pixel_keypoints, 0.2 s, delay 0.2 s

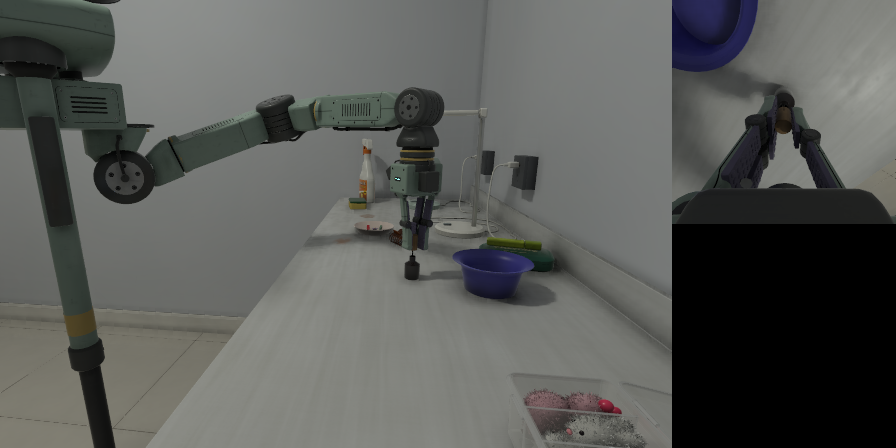R 151 31 723, 0 97 23, -90 10 -43, 15. Camera 275, 0 -97 -23

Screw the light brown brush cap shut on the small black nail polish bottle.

R578444506580533502572535509
